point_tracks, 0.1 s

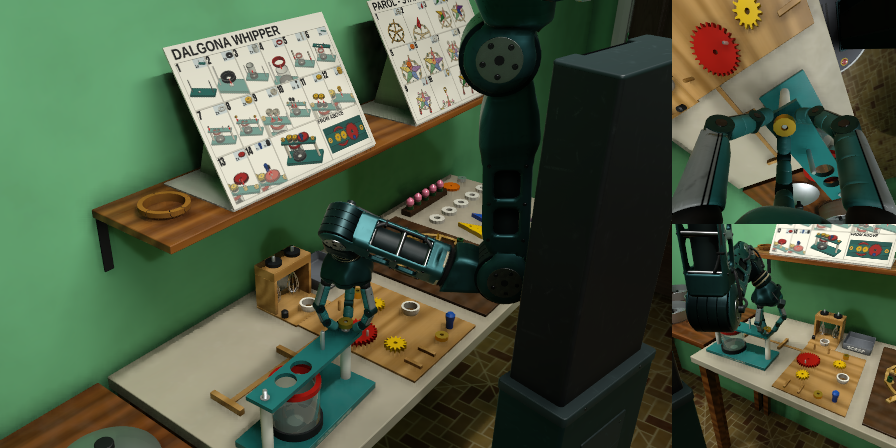R 19 177 1311, 0 89 46, -14 45 -88, 32, tips 0 -24 152, 21 12 152, -21 12 153. Base. Camera 1698, 0 -89 -45
0: (346.2, 262.8, 1.256)
1: (347.3, 311.2, 1.334)
2: (343.6, 327.3, 1.288)
3: (0.000, -0.024, 0.152)
4: (0.021, 0.012, 0.152)
5: (-0.021, 0.012, 0.153)
base: (0.000, 0.000, 0.000)

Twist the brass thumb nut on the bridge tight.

0: (346.2, 262.8, 1.256)
1: (347.0, 311.2, 1.334)
2: (343.9, 327.3, 1.288)
5: (-0.021, 0.013, 0.153)
